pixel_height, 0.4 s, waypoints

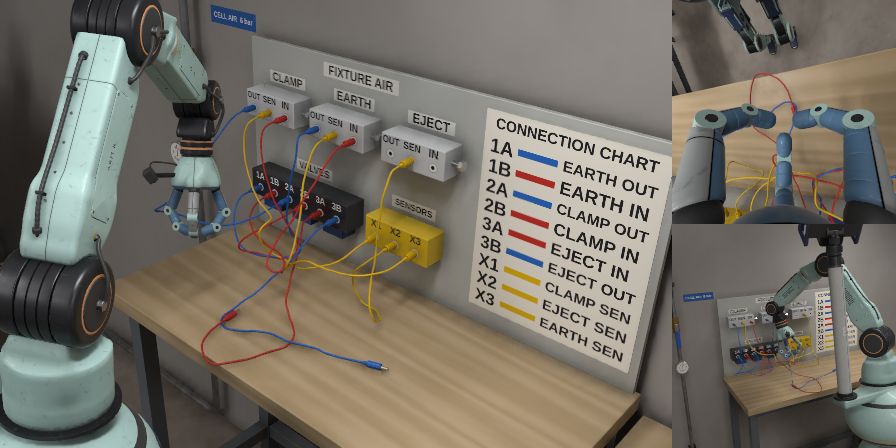R -258 684 1274, -3 95 -32, -7 32 94, 21, tips 0 -18 133, 16 10 132, -16 10 132. Base. Camera 880, 0 46 89, 100 0 0

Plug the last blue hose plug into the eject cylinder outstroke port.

R211287092471560503499t500500500i500500500m500500500 B500500500
